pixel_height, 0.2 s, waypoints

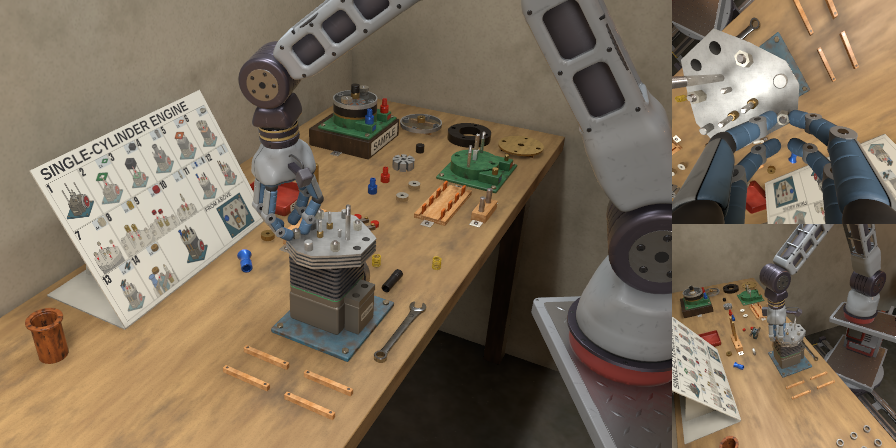R -73 574 948, 7 100 4, -87 8 -49, 11, tips 18 -14 147, 18 13 146, -18 12 147, -18 -12 147. Base. Camera 761, 0 52 86, 100 0 0

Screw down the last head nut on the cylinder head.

R291223187501516499489t501505498i500496500m500500500r500500500 B500500500
